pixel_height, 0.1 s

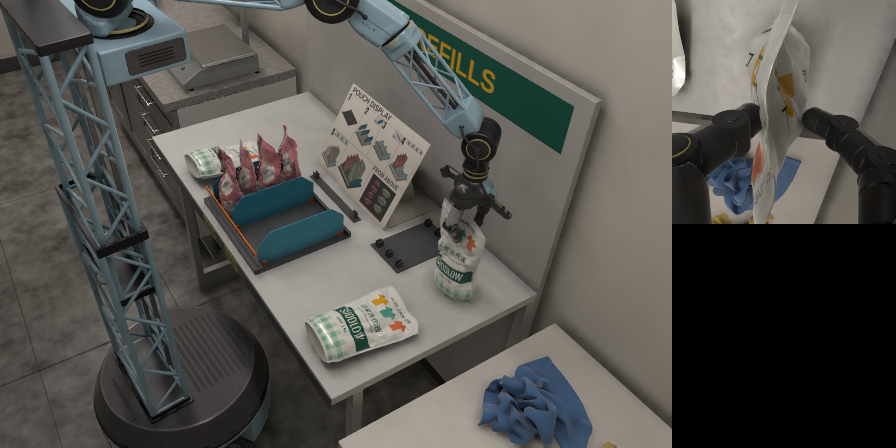R 335 1088 1226, 0 100 0, 80 0 59, 30, tips 0 -28 176, 30 123 159, 0 25 178, -30 124 158. Camera 1301, 0 66 75, 100 0 0

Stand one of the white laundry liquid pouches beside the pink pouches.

R464230213500500500482t500505500i500503498m500496500r500501500
